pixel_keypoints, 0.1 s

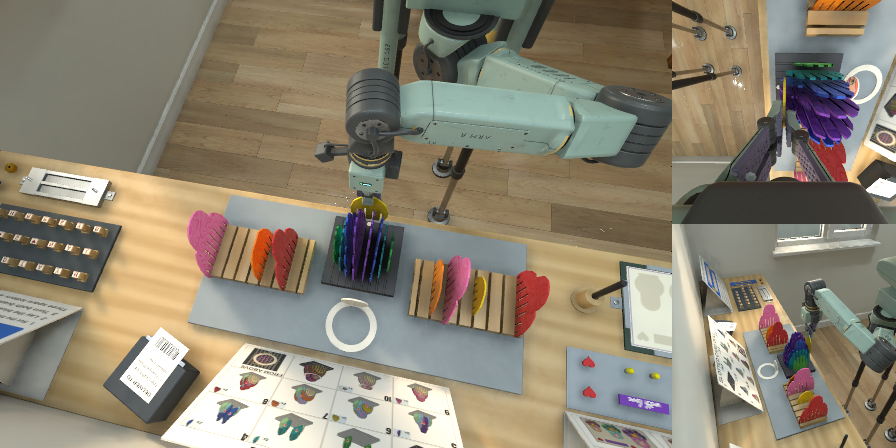R 59 -52 717, 5 38 92, -20 91 -36, 2. Camera 1650, -6 -38 -92

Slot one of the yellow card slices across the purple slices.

R533407509532452506530464509
